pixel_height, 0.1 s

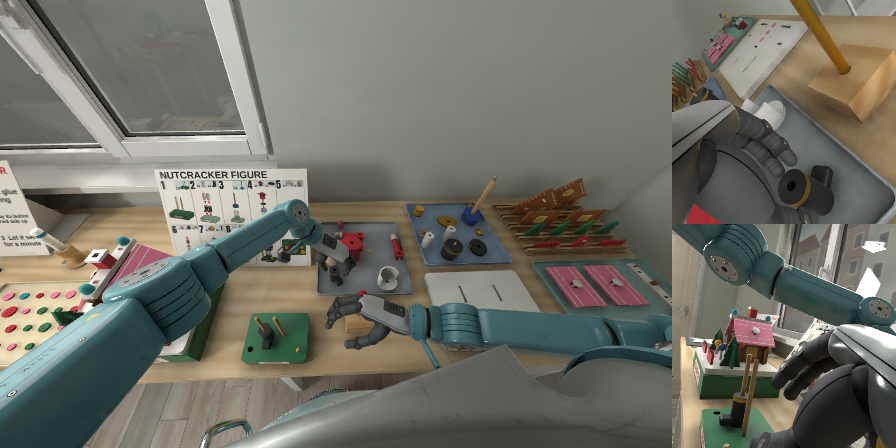R 10 484 140, -73 65 -20, -63 -53 57, 42, tips 15 18 124, 24 75 125, 6 76 125. L -4 569 335, 0 100 0, -99 0 13, 40, tips 15 -19 124, 24 -74 125, 6 -75 125. Base. Head -16 48. Camera 624, 0 74 67, 100 0 0

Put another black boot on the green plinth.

R340331140500500500499t500500500 L334268054500500500480t500489500i500511500m500511500 B500500500
